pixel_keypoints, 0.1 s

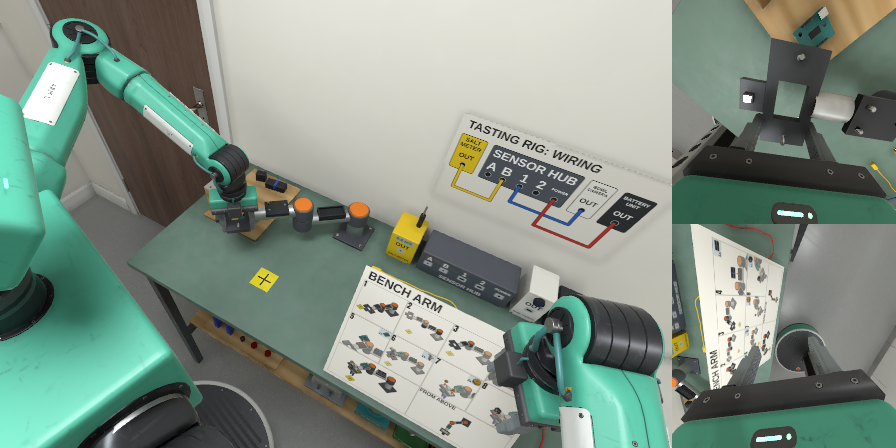R 236 245 500, -11 65 75, -13 74 -66, 70. L -260 4 938, -10 65 75, 97 -10 21, 60. Base. Camera 880, 10 -65 -76

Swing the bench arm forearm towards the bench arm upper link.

R710712499 L399460488417503492392512488 B500500500
